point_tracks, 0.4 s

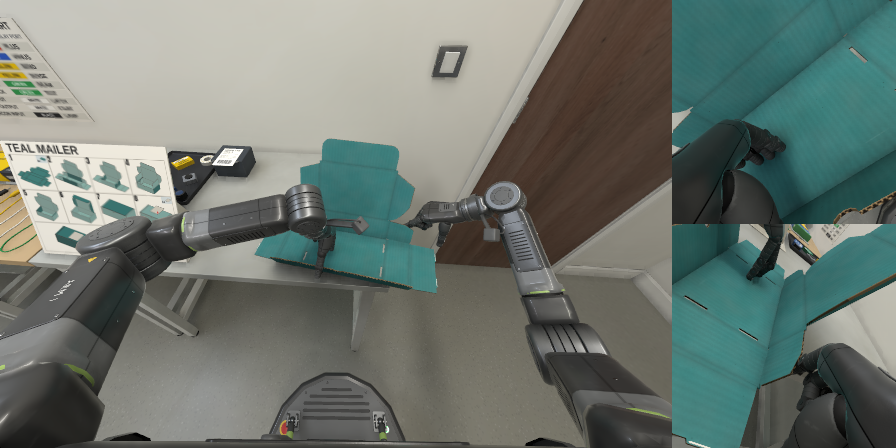R 248 34 657, -16 61 78, -92 -39 11, 71, tips 15 -12 123, 15 105 124, 6 43 74, -10 40 66, -21 39 60. L -29 90 592, -6 85 52, -22 50 -84, 96, tips 14 15 122, 21 -100 126, 3 -99 126, -12 -99 121, -28 -98 105. Base. Camera 1383, 0 -67 -74
0: (441.2, 207.5, 0.564)
1: (434.4, 240.7, 0.652)
2: (404.7, 228.6, 0.662)
3: (0.015, -0.012, 0.123)
4: (0.015, 0.105, 0.124)
5: (0.006, 0.043, 0.074)
6: (-0.010, 0.040, 0.066)
7: (-0.021, 0.039, 0.060)
10: (325.9, 217.8, 0.529)
11: (317.7, 271.9, 0.543)
12: (329.4, 244.4, 0.641)
13: (0.014, 0.015, 0.122)
14: (0.021, -0.100, 0.126)
15: (0.003, -0.099, 0.126)
16: (-0.012, -0.099, 0.121)
17: (-0.028, -0.098, 0.105)
base: (0.000, 0.000, 0.000)

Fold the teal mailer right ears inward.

0: (450.1, 210.4, 0.539)
1: (441.6, 244.7, 0.627)
2: (411.0, 231.0, 0.639)
5: (0.006, 0.043, 0.075)
6: (-0.010, 0.040, 0.065)
10: (325.7, 220.2, 0.537)
11: (318.3, 271.9, 0.556)
12: (328.7, 247.1, 0.643)
13: (0.015, -0.002, 0.126)
14: (0.021, -0.100, 0.127)
15: (0.004, -0.102, 0.126)
16: (-0.012, -0.099, 0.122)
17: (-0.028, -0.099, 0.106)
